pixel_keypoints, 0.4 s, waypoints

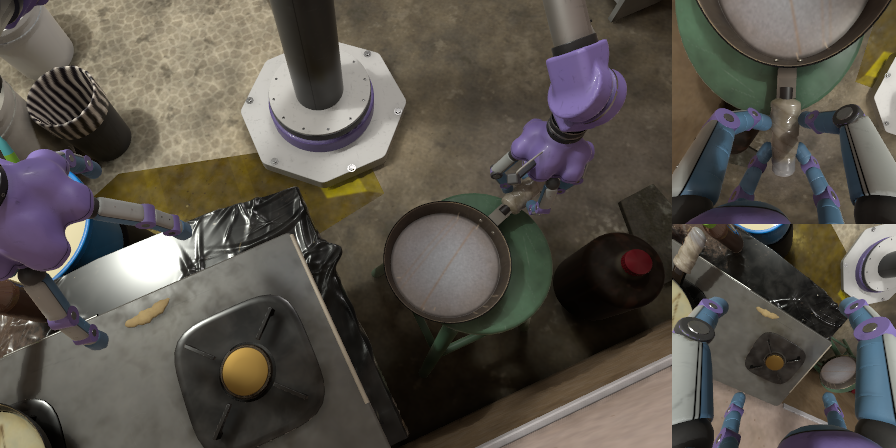R -295 30 590, 8 32 94, 98 -21 -1, 195, tips 0 -110 179, 109 0 179, 0 109 179, -109 0 179. L 382 -71 958, 4 46 89, -99 -6 8, 52, tips 0 40 178, 35 -2 177, 2 -31 178, -31 1 178. Camera 1411, -8 -32 -94

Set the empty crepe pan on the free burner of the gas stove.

R190486500 L690362519660421513688414519t500491497i491504497m495512495r512498495
